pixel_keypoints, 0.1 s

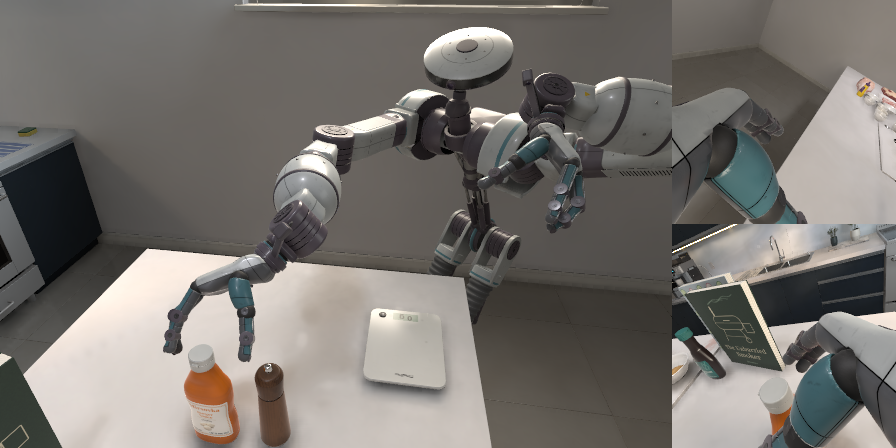R -210 202 702, -11 94 -33, -99 -7 14, 104, tips 21 -4 153, 30 120 155, 6 120 154. L 322 -45 748, -70 71 -6, -55 -48 68, 119, tips 21 13 152, 30 -130 154, 6 -130 154. Camera 728, 0 -87 -50

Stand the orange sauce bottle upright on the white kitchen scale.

R390614526408727522338708531t500500501i500500500m500500500 L725391498649437499715490499
